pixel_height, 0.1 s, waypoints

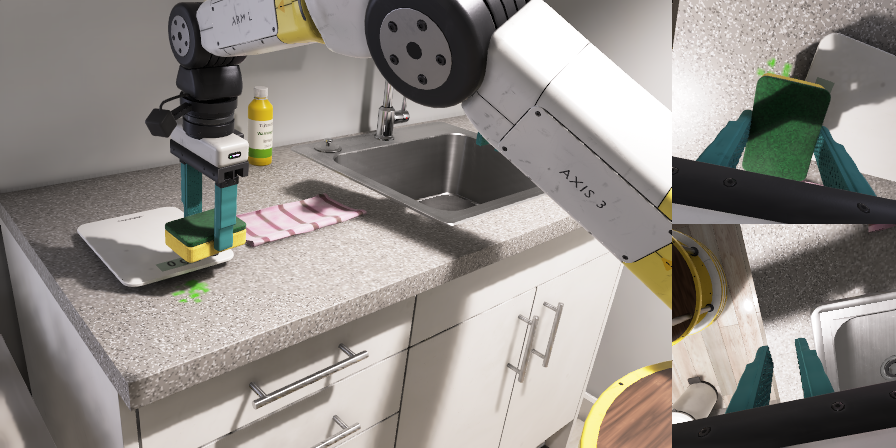R 276 276 957, 0 100 0, -66 0 75, 26. L -152 367 750, -4 100 6, -70 -8 71, 63. Camera 450, 3 42 91, 100 -7 0

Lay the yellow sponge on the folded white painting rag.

R491140173500500500500 L252202083507506506477
